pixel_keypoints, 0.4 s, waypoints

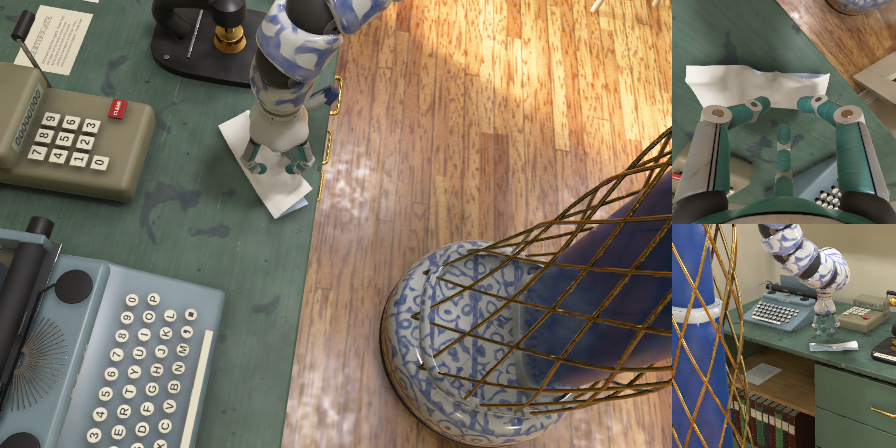R -98 -104 928, -14 41 90, 7 91 -41, 36, tips 0 -26 147, 23 13 146, -23 13 147. Camera 1664, 12 -41 -90

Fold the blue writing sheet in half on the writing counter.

R450351495455398495437430497t500500500i500500500m500500500
